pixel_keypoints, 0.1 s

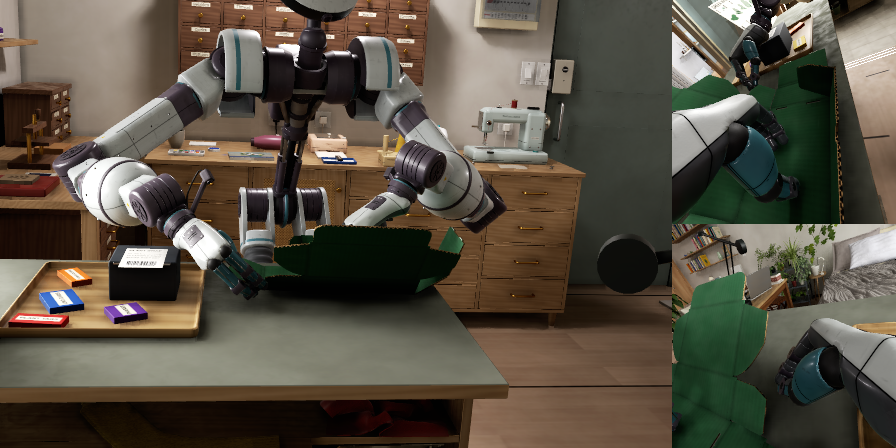R -150 111 1437, 70 64 32, 20 25 -95, 0, tips 20 54 152, 29 64 155, 5 61 152. L 55 96 1600, -6 97 24, 83 -9 55, 55, tips 21 -20 153, 30 -96 155, 6 -96 155. Base. Camera 1361, 6 -97 -24

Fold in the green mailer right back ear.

R388521515434579513435584513t506530485i500476489m501494497 L530490502541570502509576500t500500500i500499500m500500500 B500500500
